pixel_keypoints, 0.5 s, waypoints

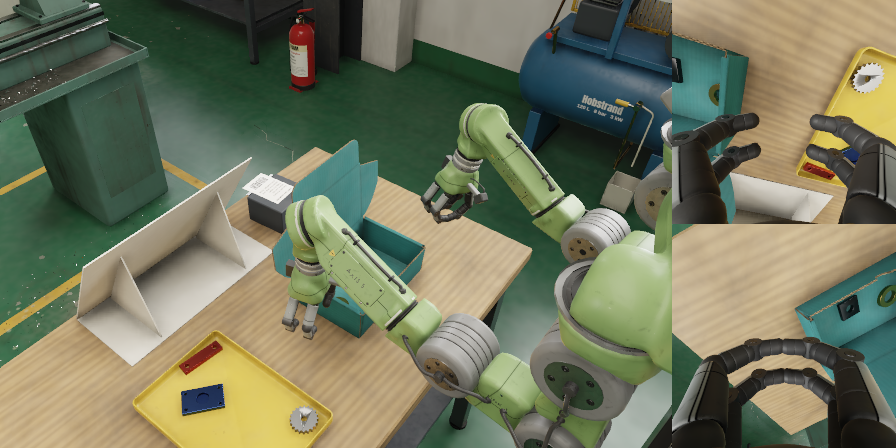R 237 -17 1337, -23 72 65, -86 16 -48, 0, tips 19 -6 129, 18 4 130, -18 5 130, -18 -5 131. L -48 177 1138, -4 71 70, -37 64 -68, 50, tips 19 33 132, 18 -33 132, -18 -33 132, -18 33 132. Base. Camera 1018, 0 -74 -67

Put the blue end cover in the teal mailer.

R622426500607486501598488499t500514490i500478484m500477482r500523483 L393646434398728436401683438t500500500i500500500m500499500r500500499 B500500500
